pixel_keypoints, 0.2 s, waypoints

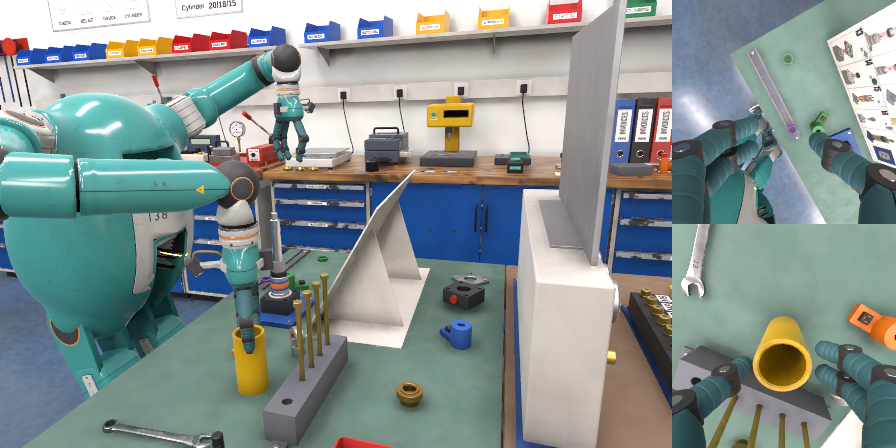R -138 170 752, 4 96 26, -18 -25 95, 55, tips 0 -37 146, 12 35 147, -12 35 147. L -114 -178 1229, 4 96 26, 66 17 -73, 44, tips 0 31 145, 12 -30 147, -12 -30 147. Base. Camera 457, -4 -96 -26

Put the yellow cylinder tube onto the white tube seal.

R406552500413673506412644494t500505500i500495500m500495500 L452325500464397498447395502t500500500i500501500m500500500 B500500500
